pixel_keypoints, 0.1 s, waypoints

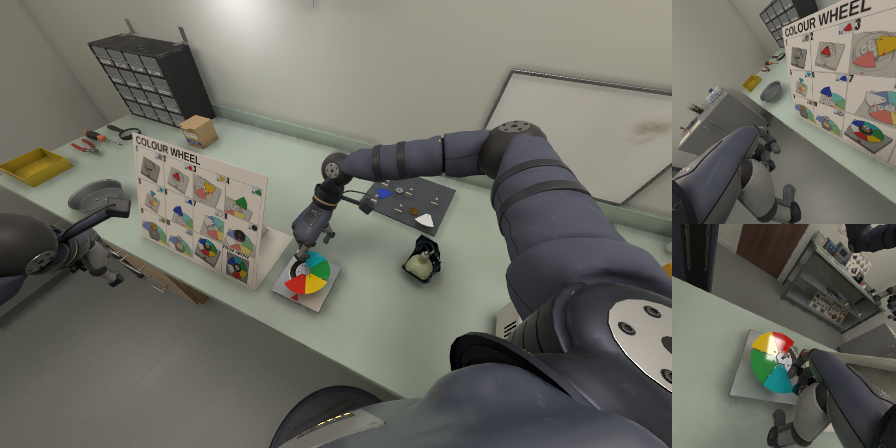R -48 68 647, 5 61 79, -71 58 -40, 31, tips 16 15 107, 16 79 108, 6 43 74, -10 40 66, -21 39 60. L -428 84 482, 0 64 76, 69 55 -46, 30, tips 16 -16 107, 16 -78 107, 6 -43 74, -10 -40 66, -21 -39 60. Head -24 50. Camera 602, 0 -64 -77

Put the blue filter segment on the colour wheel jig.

R474484468487521470474536474t501500500i500500500m500500500r500500500l501500499 L229504500284576497277549503t500499500i501500500m500500499r500500500l500500498 E502501
